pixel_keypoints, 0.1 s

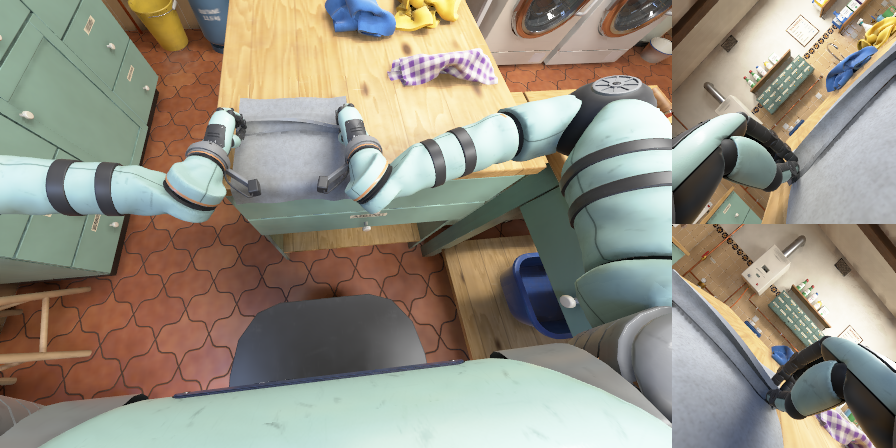R 13 -206 479, -13 -32 94, -11 -94 -33, 4, tips 14 33 103, 18 50 105, 4 49 105. L -199 -197 472, 1 -34 94, -4 94 34, 0, tips 14 -38 102, 17 -47 105, 3 -47 105. Base. Head -6 54. Camera 1220, 3 -34 -94

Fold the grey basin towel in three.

R516347496507370502505342493t498488502i499506500m500506501 L375355497406375503404346491t498517502i501492500m501491500 B500500500
